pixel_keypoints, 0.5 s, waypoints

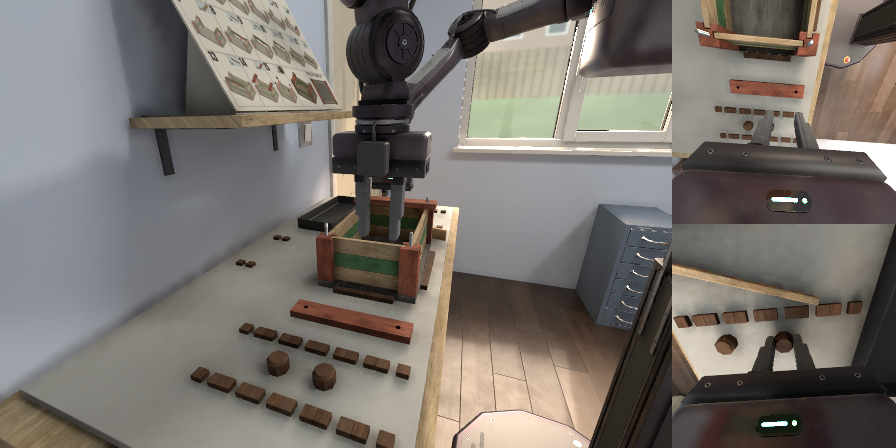R 165 -34 924, 3 94 34, -93 -10 36, 26. L 57 5 411, 2 94 35, 93 11 -36, 30. Camera 323, -3 -94 -34

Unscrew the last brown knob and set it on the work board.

R555424502557484507551483497
